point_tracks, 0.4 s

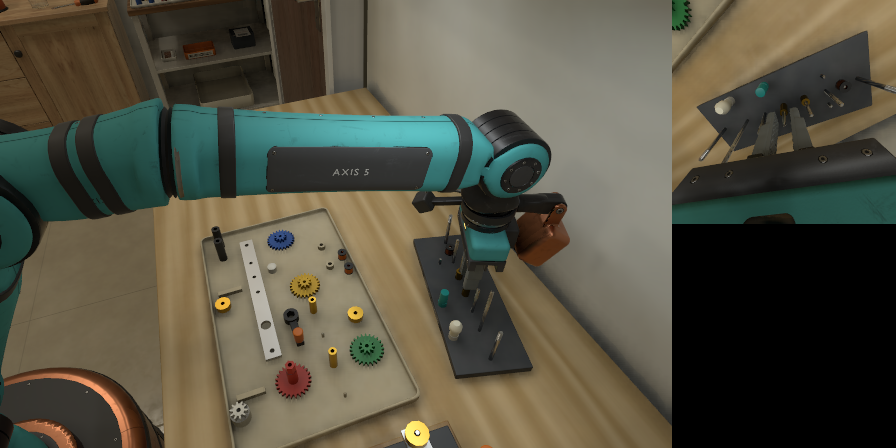R 207 79 663, 4 73 69, 8 -69 72, 18. Camera 1381, -4 -73 -69
0: (484.0, 217.3, 0.581)
1: (470.6, 284.0, 0.649)
2: (466.9, 264.9, 0.677)

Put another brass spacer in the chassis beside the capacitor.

0: (441.7, 189.9, 0.545)
1: (432.2, 263.6, 0.614)
2: (429.9, 244.3, 0.641)
